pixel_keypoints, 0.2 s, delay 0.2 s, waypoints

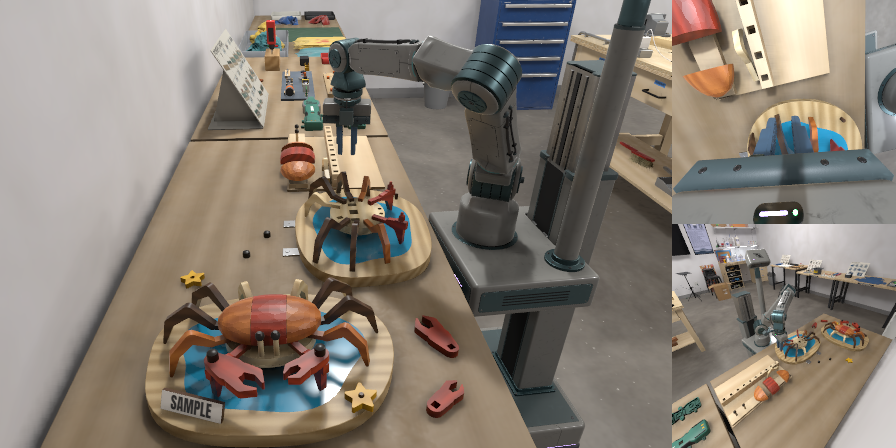R 26 -184 1233, 0 85 53, 100 4 -6, 20. Base. Camera 593, 0 -86 -50

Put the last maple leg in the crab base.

R493310558485377556502377559 B501500500
